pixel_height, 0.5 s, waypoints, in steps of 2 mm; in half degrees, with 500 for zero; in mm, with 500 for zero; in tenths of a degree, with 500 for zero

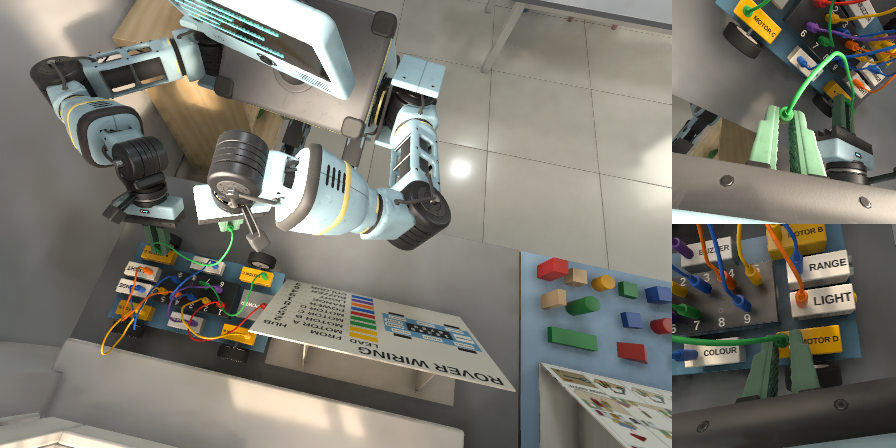R -346 737 250, -6 83 -55, -99 1 12, 12. L -168 601 252, -28 96 1, -92 -27 -28, 12. Base. Camera 1565, 4 92 39, 100 -5 0

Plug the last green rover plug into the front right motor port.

R160247412500500500488 L230223481500500500488 B500500500
